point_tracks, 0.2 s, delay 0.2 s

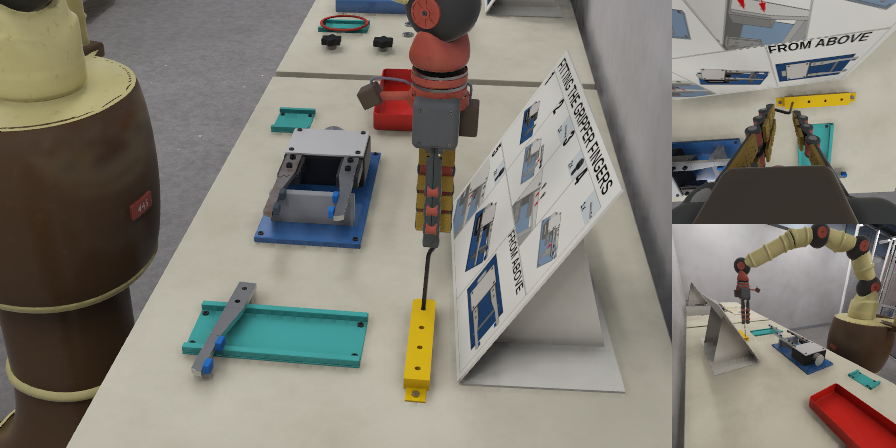R 120 0 1113, 1 86 50, -17 50 -85, 28. Base. Camera 691, -1 -86 -50
0: (435.8, 134.7, 1.053)
1: (433.0, 213.4, 1.134)
2: (430.1, 232.7, 1.093)
base: (0.000, 0.000, 0.000)

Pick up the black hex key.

0: (435.2, 135.9, 1.054)
1: (438.6, 215.7, 1.132)
2: (424.0, 233.1, 1.096)
